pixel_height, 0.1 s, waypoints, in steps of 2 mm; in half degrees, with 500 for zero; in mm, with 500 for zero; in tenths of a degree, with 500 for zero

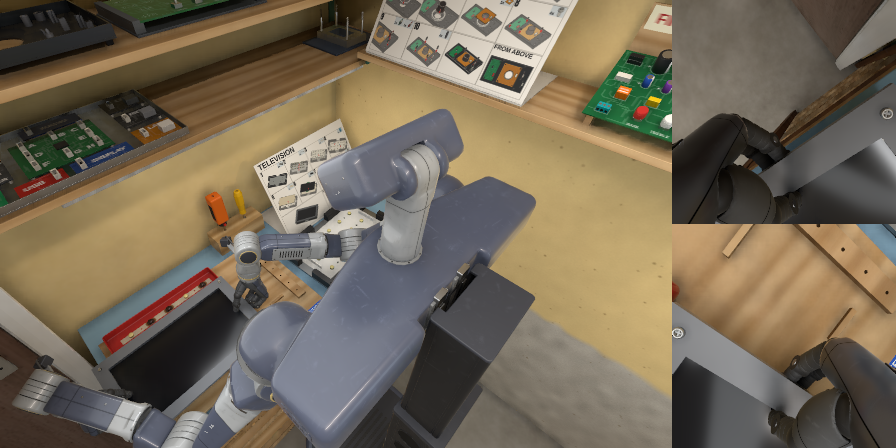R -289 936 562, -50 70 -52, 48 72 50, 6, tips 15 39 122, 23 61 124, 7 59 125, -10 43 56, -22 42 51. L -526 945 315, 50 69 52, 48 -72 50, 8, tips 15 -35 124, 24 -59 124, 6 -57 124, -10 -43 56, -22 -41 51. Base. Camera 1828, 0 72 69, 100 1 0

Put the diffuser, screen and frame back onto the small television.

R252296446501500499494t501515494i499490497m499489494r500500500l500500500 L143383443499500501492t502478491i497514495m500508495r500499499l500500500 B500500500
